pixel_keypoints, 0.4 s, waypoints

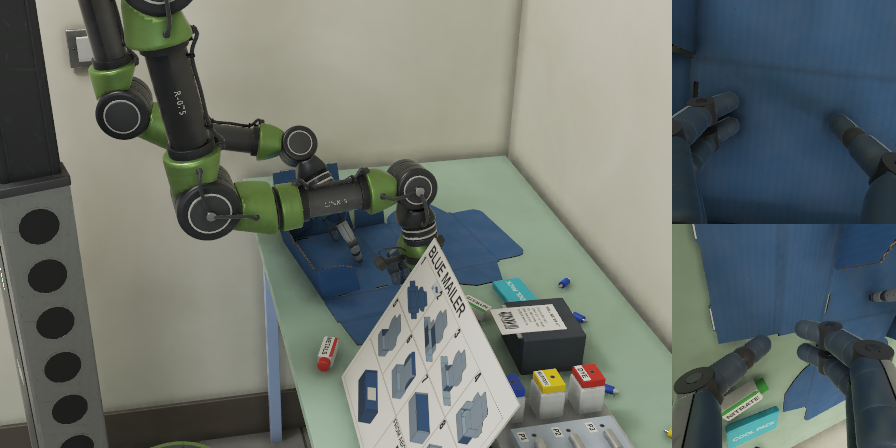R 129 110 1791, -12 54 83, -46 -77 44, 20, tips 0 -20 146, 12 17 146, -12 18 147. L 25 41 2034, 34 72 61, 38 49 -79, 76, tips 0 47 145, 12 -46 147, -12 -46 146. Base. Camera 1043, 0 -87 -48

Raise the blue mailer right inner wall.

R582586488570650487560627486t500500500i500500500m500500500 L491476504519558503501520505t500506500m500503502 B500500500
